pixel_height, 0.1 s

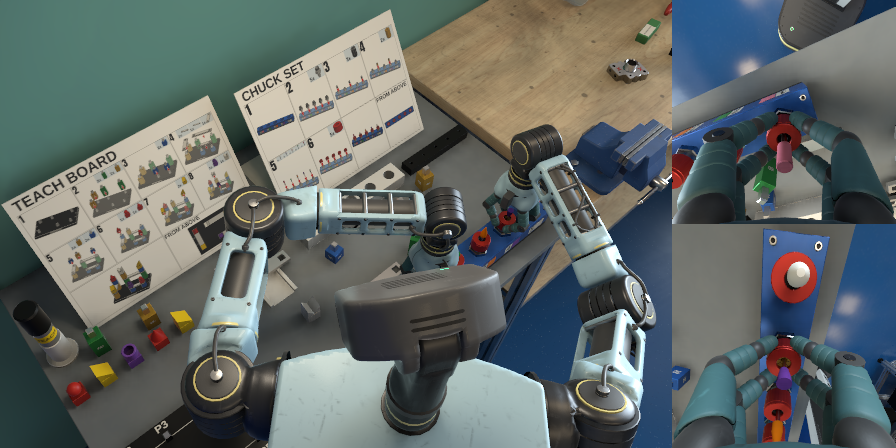R 353 1033 736, -1 100 0, 73 1 -69, 11, tips 19 -13 129, 19 14 129, -19 12 129, -19 -13 129. L 178 1033 590, 0 100 0, -95 0 -30, 10, tips 19 13 129, 19 -14 129, -19 -13 129, -19 13 130. Base. Camera 1119, 0 82 57, 100 0 0

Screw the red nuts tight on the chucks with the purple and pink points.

R506218088500506500489t499513494i501477488m501478488r501523488 L426281086500507500490t499489496i501520490m501519490r501479489 B500500500
